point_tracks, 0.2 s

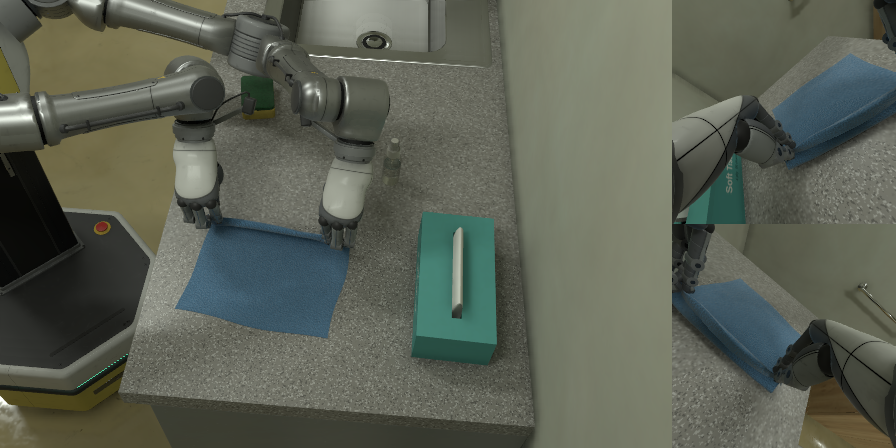R -207 -14 1188, 0 54 84, -2 84 -54, 0, tips 17 44 135, 24 54 136, 5 54 135, -11 51 132. L -3 21 1168, -2 59 80, 19 -79 59, 0, tips 17 -43 135, 26 -54 136, 6 -53 135, -11 -52 132. Camera 1003, 2 -59 -81
0: (201.2, 171.8, 1.087)
1: (213.0, 209.7, 1.194)
2: (211.7, 219.6, 1.183)
3: (0.017, 0.044, 0.135)
4: (0.024, 0.054, 0.136)
5: (0.005, 0.054, 0.135)
6: (-0.011, 0.051, 0.132)
10: (334.8, 189.9, 1.072)
11: (334.5, 230.8, 1.174)
12: (332.1, 240.4, 1.163)
13: (0.017, -0.043, 0.135)
14: (0.026, -0.054, 0.136)
15: (0.006, -0.053, 0.135)
16: (-0.011, -0.052, 0.132)

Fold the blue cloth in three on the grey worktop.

0: (200.9, 177.6, 1.091)
1: (211.7, 218.0, 1.194)
2: (209.9, 227.6, 1.182)
3: (0.021, 0.076, 0.120)
4: (0.020, 0.035, 0.127)
5: (0.006, 0.046, 0.131)
10: (332.9, 198.8, 1.070)
11: (332.9, 239.1, 1.172)
12: (330.6, 248.8, 1.161)
13: (0.021, -0.075, 0.120)
14: (0.020, -0.035, 0.127)
15: (0.006, -0.045, 0.131)
